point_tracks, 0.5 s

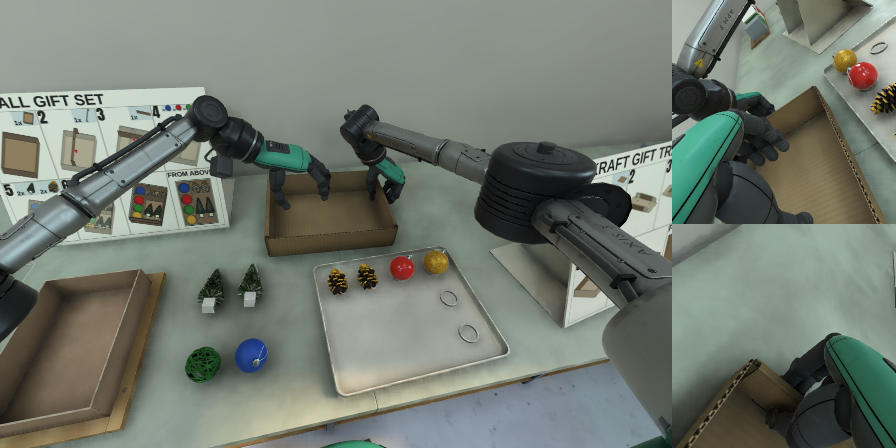R 110 -73 718, -17 71 68, 95 -6 30, 3, tips 16 34 123, 20 52 124, 4 52 124, -13 49 121, -28 51 109. L -64 -51 556, 17 65 74, -96 29 -3, 63, tips 15 -8 125, 21 -87 126, 4 -85 125, -12 -86 122, -28 -90 109. Base. Head -14 38. Camera 482, 3 -70 -72
0: (391.0, 154.6, 0.636)
1: (372.9, 195.2, 0.714)
2: (381.0, 195.0, 0.721)
3: (0.016, 0.034, 0.123)
4: (0.020, 0.052, 0.124)
5: (0.004, 0.052, 0.124)
6: (-0.013, 0.049, 0.121)
7: (-0.028, 0.051, 0.109)
10: (285.1, 147.1, 0.467)
11: (283.7, 203.6, 0.555)
12: (322.7, 192.0, 0.557)
13: (0.015, -0.008, 0.125)
14: (0.021, -0.087, 0.126)
15: (0.004, -0.085, 0.125)
16: (-0.012, -0.086, 0.122)
17: (-0.028, -0.090, 0.109)
base: (0.000, 0.000, 0.000)
head: (-0.243, 0.664)

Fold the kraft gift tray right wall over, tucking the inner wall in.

0: (391.0, 154.9, 0.637)
1: (373.4, 195.4, 0.715)
2: (380.5, 195.2, 0.721)
3: (0.017, 0.068, 0.106)
4: (0.019, 0.033, 0.114)
5: (0.005, 0.044, 0.120)
6: (-0.012, 0.045, 0.118)
7: (-0.027, 0.052, 0.109)
10: (300.3, 164.6, 0.467)
11: (317.2, 213.5, 0.559)
12: (343.7, 199.3, 0.550)
13: (0.015, -0.017, 0.125)
14: (0.021, -0.073, 0.126)
15: (0.004, -0.075, 0.125)
16: (-0.012, -0.076, 0.122)
17: (-0.027, -0.076, 0.109)
